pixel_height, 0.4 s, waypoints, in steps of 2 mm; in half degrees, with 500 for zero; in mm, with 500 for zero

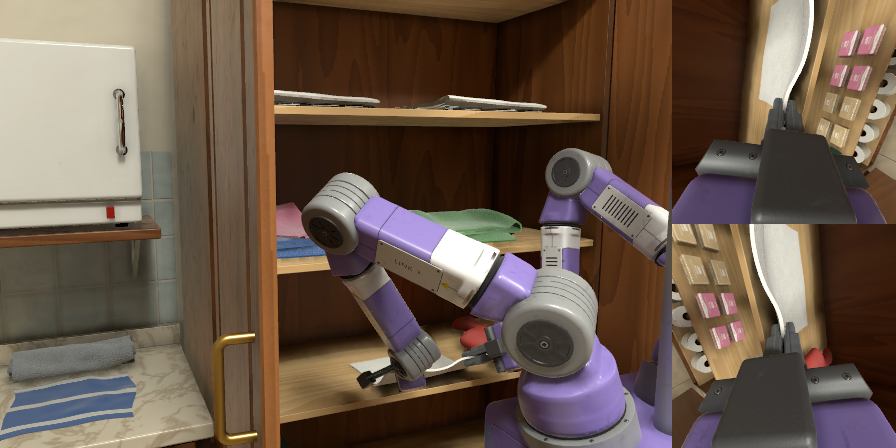R 296 458 1205, -60 50 63, -20 -85 48, 7. L 135 459 1138, 1 49 87, 20 85 -48, 7. Camera 1299, 0 13 99, 100 0 0

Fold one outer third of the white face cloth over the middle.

R472322462477500490500 L403332462477500490499
